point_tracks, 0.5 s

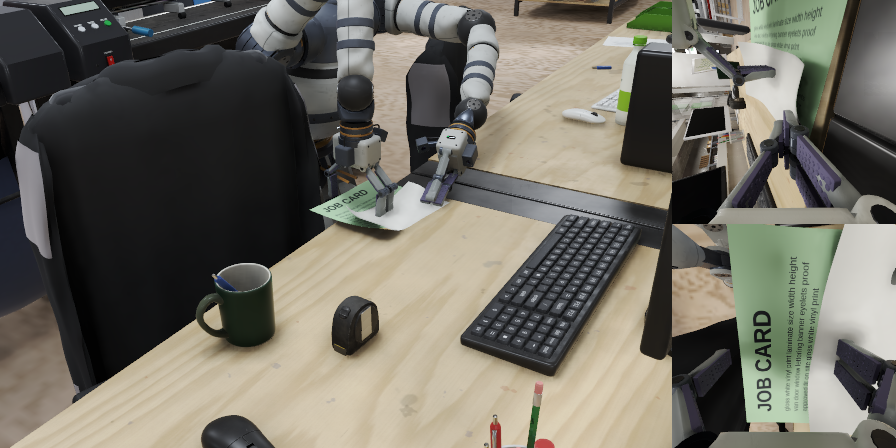R 45 -39 1347, 4 88 47, 76 28 -59, 120. L 191 -55 1331, -42 78 -47, 25 60 76, 0. Camera 594, -4 -88 -46
0: (355.9, 147.3, 1.291)
1: (331.0, 194.6, 1.389)
2: (385.6, 213.1, 1.306)
10: (452.5, 150.9, 1.388)
11: (432.8, 198.3, 1.339)
12: (431.3, 191.9, 1.323)

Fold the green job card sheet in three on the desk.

0: (346.9, 154.4, 1.315)
1: (332.7, 209.0, 1.402)
2: (385.4, 214.5, 1.307)
10: (452.3, 152.4, 1.389)
11: (432.8, 200.1, 1.340)
12: (431.4, 193.8, 1.325)
